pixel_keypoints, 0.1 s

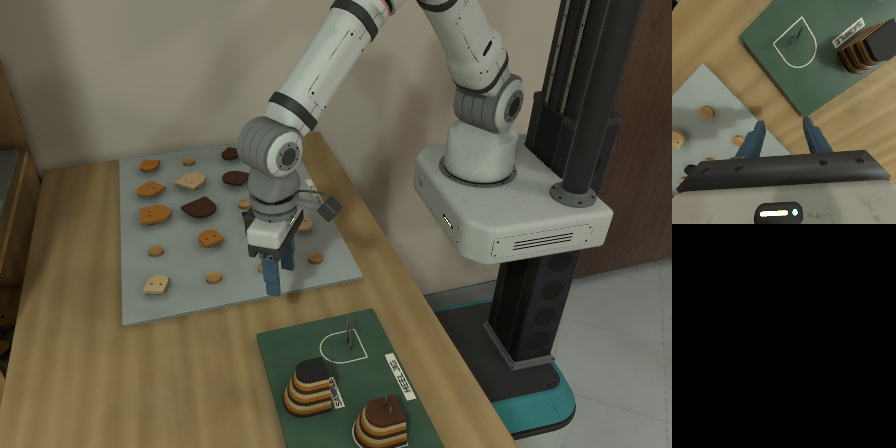R -87 80 927, 1 82 57, -28 55 -79, 53. Base. Camera 709, 0 -81 -58

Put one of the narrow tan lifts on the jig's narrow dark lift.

R417451547435526540411563548 B500500500
